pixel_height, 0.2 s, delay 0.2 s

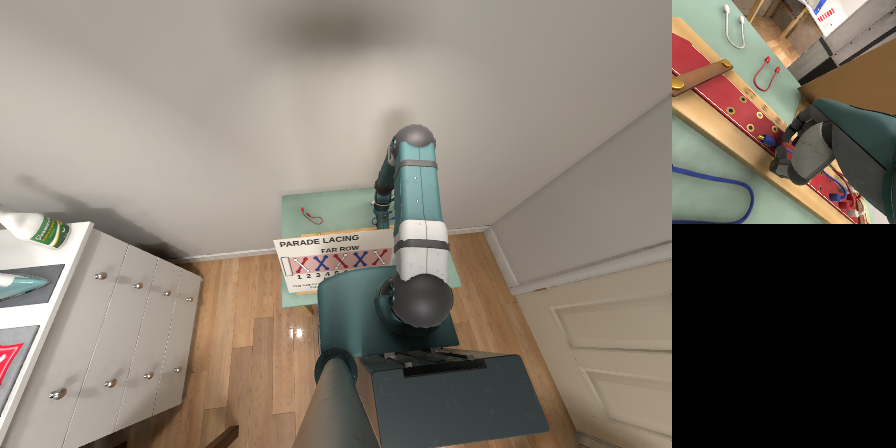R 193 934 428, -11 99 -1, 7 0 -100, 2, tips 17 34 106, 18 59 108, 6 43 74. Base. Head -6 63. Camera 965, 0 89 45, 100 0 0

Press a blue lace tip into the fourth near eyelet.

R377233018500501500498t500498500i501492500m500500500 B500500500
